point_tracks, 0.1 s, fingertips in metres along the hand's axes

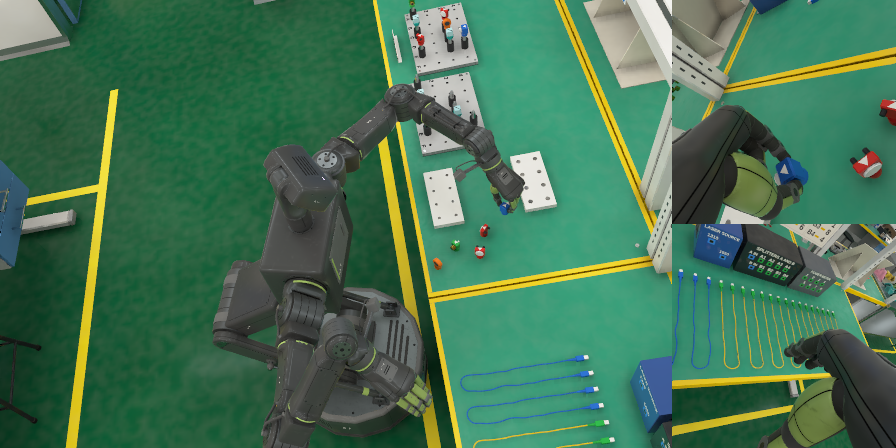R 141 348 1460, 19 53 83, 86 32 -40, 96, tips 15 -12 123, 21 106 124, 4 106 125, -13 107 122, -28 104 102. L 480 -50 1937, 19 53 83, -67 -54 50, 10, tips 15 -29 124, 15 -63 125, 6 -45 63, -10 -42 56, -22 -41 51. Camera 1750, -19 -53 -83
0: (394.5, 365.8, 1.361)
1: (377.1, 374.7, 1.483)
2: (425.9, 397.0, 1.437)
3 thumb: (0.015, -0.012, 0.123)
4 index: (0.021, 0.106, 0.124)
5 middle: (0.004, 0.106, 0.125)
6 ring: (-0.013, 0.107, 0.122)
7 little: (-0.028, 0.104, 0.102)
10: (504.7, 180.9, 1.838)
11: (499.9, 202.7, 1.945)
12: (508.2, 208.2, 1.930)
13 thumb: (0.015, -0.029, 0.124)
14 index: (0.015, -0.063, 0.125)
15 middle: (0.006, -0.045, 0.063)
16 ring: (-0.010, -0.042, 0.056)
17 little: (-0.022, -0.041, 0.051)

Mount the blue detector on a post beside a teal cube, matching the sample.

0: (394.4, 365.5, 1.361)
1: (377.1, 374.6, 1.483)
2: (425.9, 396.8, 1.437)
10: (500.4, 166.9, 1.855)
11: (496.7, 190.8, 1.958)
12: (503.3, 193.0, 1.950)
13 thumb: (0.016, -0.042, 0.121)
14 index: (0.017, -0.051, 0.122)
15 middle: (0.006, -0.045, 0.064)
16 ring: (-0.010, -0.043, 0.056)
17 little: (-0.022, -0.042, 0.050)
